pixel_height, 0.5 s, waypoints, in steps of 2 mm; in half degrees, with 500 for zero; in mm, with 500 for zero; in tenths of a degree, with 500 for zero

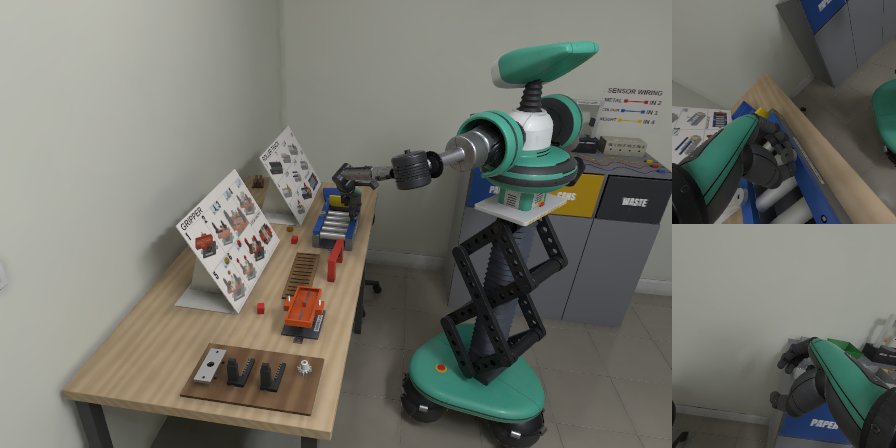R 633 640 2082, -35 79 50, 35 -38 85, 36, tips 15 21 124, 24 73 125, 6 73 125, -10 40 66, -21 39 60. L 86 766 1525, 0 100 1, -29 1 -96, 18, tips 16 -30 124, 24 -63 125, 6 -63 124, -10 -40 59, -21 -40 53. Base. Camera 1686, 1 47 88, 100 -3 0

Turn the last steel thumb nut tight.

R469138523499501500501t500499500m500500500r500500500l500500500 L352214460500530500485t500482494i498511497m499507497r500498497l500499498 B500499500
